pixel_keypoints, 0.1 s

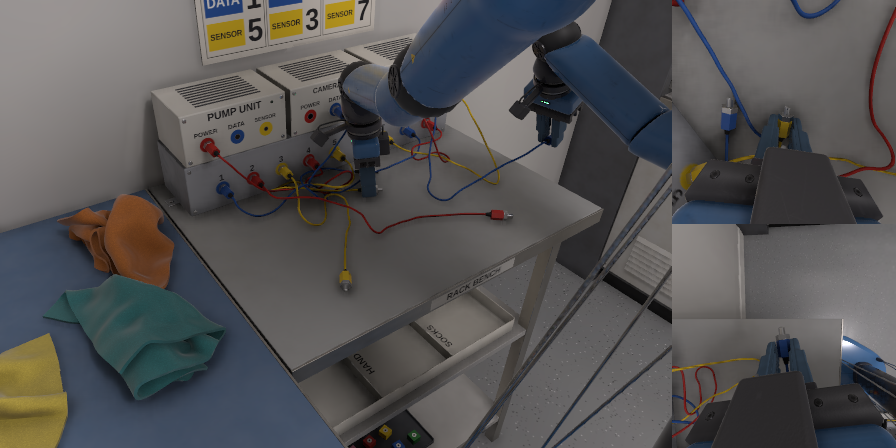R 422 -173 1112, 25 60 76, 71 43 -56, 18. L 65 -75 1145, 10 80 59, 3 59 -81, 18. Base. Camera 629, 2 -81 -59

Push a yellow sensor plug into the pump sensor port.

R715297500707365495717371504 L528365499533447506532439493 B500500500
